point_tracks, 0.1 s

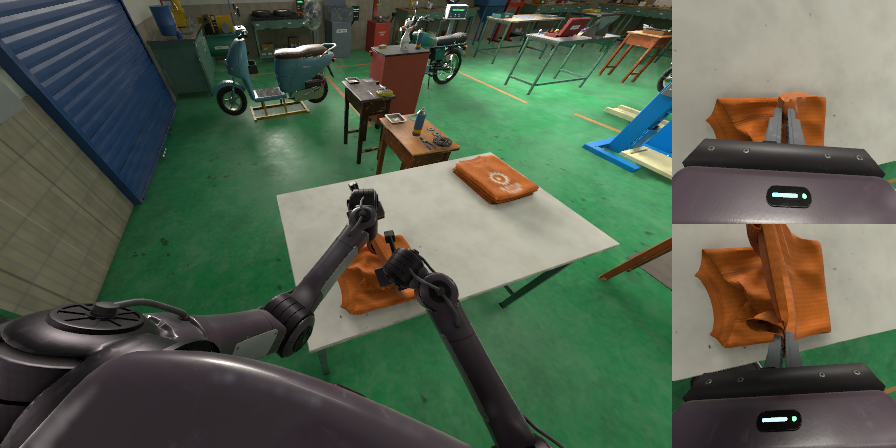R 175 152 669, 16 29 94, 94 -33 -6, 4. L 110 -1 802, 16 29 94, 94 -33 -6, 6. Base. Head 20 49. Camera 801, 0 -66 -75
0: (397.8, 270.3, 0.556)
1: (389.8, 275.2, 0.670)
2: (397.5, 272.6, 0.669)
10: (364.3, 211.5, 0.689)
11: (369.2, 221.6, 0.801)
12: (362.2, 224.0, 0.803)
base: (0.000, 0.000, 0.000)
head: (0.352, 0.852)

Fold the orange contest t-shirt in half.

0: (397.8, 270.3, 0.556)
1: (390.5, 275.0, 0.670)
2: (397.0, 272.8, 0.669)
10: (364.3, 211.5, 0.689)
11: (369.0, 221.7, 0.801)
12: (362.4, 223.9, 0.803)
